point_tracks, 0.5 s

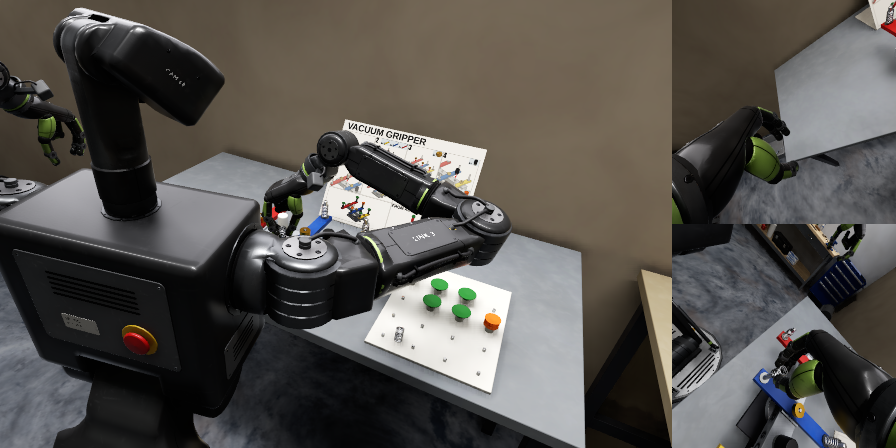R -113 12 898, -7 85 53, -98 -16 14, 10, tips 15 35 124, 24 60 125, 7 59 125, -10 42 57, -21 42 52. L -591 -153 916, -6 85 53, -25 50 -83, 42, tips 15 -19 124, 23 -76 125, 6 -76 125, -10 -40 66, -21 -39 59. Base. Camera 660, 6 -85 -53
0: (282.1, 178.2, 0.834)
1: (288.9, 229.8, 0.896)
2: (275.6, 227.5, 0.900)
3: (0.015, 0.035, 0.124)
4: (0.024, 0.060, 0.125)
5: (0.007, 0.059, 0.125)
6: (-0.010, 0.042, 0.057)
7: (-0.021, 0.042, 0.052)
10: (48.6, 98.3, 0.852)
11: (53.6, 158.6, 0.890)
12: (75.8, 148.2, 0.942)
13: (0.015, -0.019, 0.124)
14: (0.023, -0.076, 0.125)
15: (0.006, -0.076, 0.125)
16: (-0.010, -0.040, 0.066)
17: (-0.021, -0.039, 0.059)
base: (0.000, 0.000, 0.000)

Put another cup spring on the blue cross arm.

0: (282.3, 194.6, 0.855)
1: (286.8, 243.5, 0.918)
2: (278.1, 242.0, 0.920)
3: (0.015, 0.040, 0.123)
4: (0.023, 0.058, 0.125)
5: (0.006, 0.057, 0.124)
6: (-0.010, 0.043, 0.056)
7: (-0.021, 0.041, 0.052)
10: (48.6, 98.3, 0.852)
11: (53.5, 158.6, 0.890)
12: (75.9, 148.2, 0.942)
17: (-0.022, -0.039, 0.059)
